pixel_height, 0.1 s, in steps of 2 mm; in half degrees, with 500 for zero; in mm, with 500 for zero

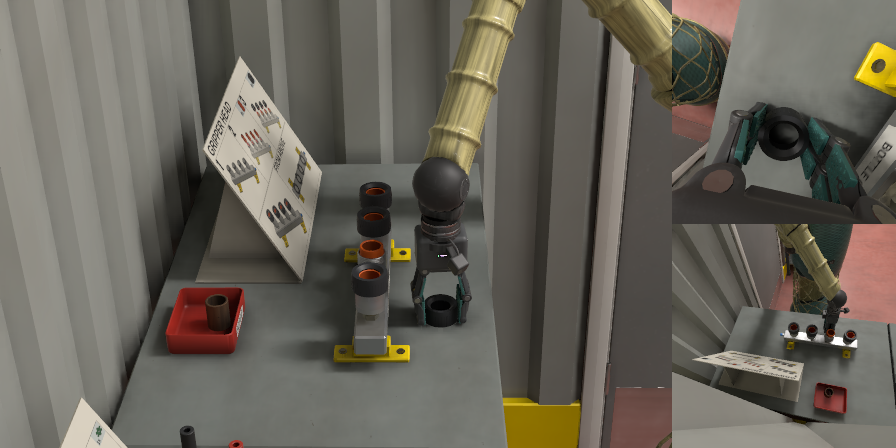R 127 1047 1542, 0 100 -1, -100 0 -2, 54. Camera 1918, -2 50 87, 100 4 0

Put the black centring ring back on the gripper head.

R440305437500500500490
